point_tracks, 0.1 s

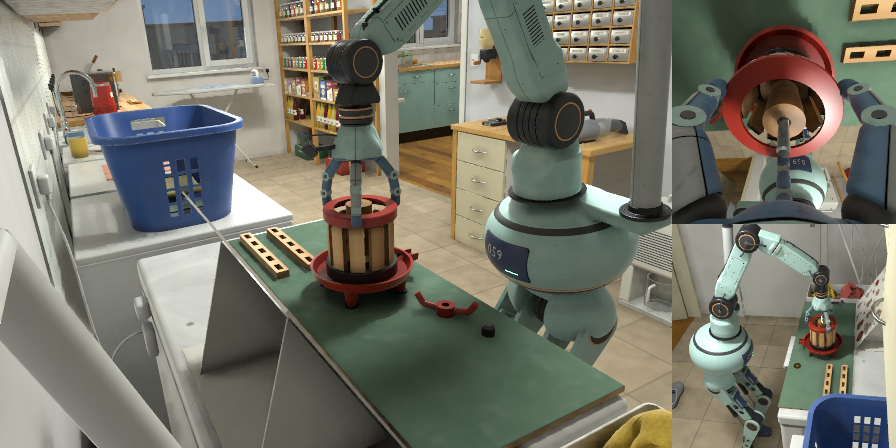R 43 -33 943, 5 94 34, 11 -34 93, 130, tips 0 -75 147, 63 35 147, -64 36 147. Base. Camera 473, -6 -94 -34
0: (356.0, 139.4, 0.903)
1: (355.5, 218.3, 0.873)
2: (361.0, 193.0, 1.013)
3: (0.000, -0.075, 0.147)
4: (0.063, 0.035, 0.147)
5: (-0.064, 0.036, 0.147)
base: (0.000, 0.000, 0.000)

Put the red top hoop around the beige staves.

0: (355.8, 141.5, 0.906)
1: (355.4, 218.6, 0.881)
2: (360.3, 196.5, 1.008)
3: (0.000, -0.066, 0.149)
4: (0.051, 0.027, 0.149)
5: (-0.053, 0.027, 0.149)
